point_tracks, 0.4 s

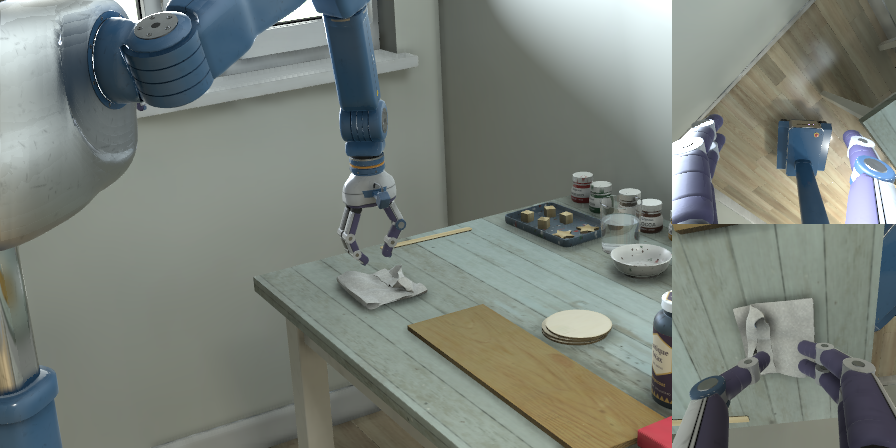R 66 47 1847, 8 93 35, -93 20 -31, 30, tips 0 -24 146, 12 23 147, -12 23 147. L -448 -236 2075, 7 94 34, 95 4 -32, 126, tips 0 75 145, 12 -74 147, -12 -74 147. Camera 759, -8 -94 -34
0: (367.8, 184.9, 1.806)
1: (386.0, 247.3, 1.855)
2: (359.5, 253.2, 1.840)
3: (0.000, -0.024, 0.146)
4: (0.012, 0.023, 0.147)
5: (-0.012, 0.023, 0.147)
10: (96.1, 40.9, 2.034)
11: (138.5, 102.2, 2.052)
12: (72.8, 101.9, 2.099)
13: (0.000, 0.075, 0.145)
14: (0.012, -0.074, 0.147)
15: (-0.012, -0.074, 0.147)

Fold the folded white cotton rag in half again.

0: (363.4, 199.9, 1.817)
1: (379.7, 261.4, 1.866)
2: (363.2, 266.3, 1.855)
3: (0.000, -0.015, 0.145)
4: (0.012, 0.015, 0.146)
5: (-0.012, 0.016, 0.146)
10: (96.2, 41.0, 2.035)
11: (138.7, 102.3, 2.053)
12: (73.1, 102.0, 2.099)
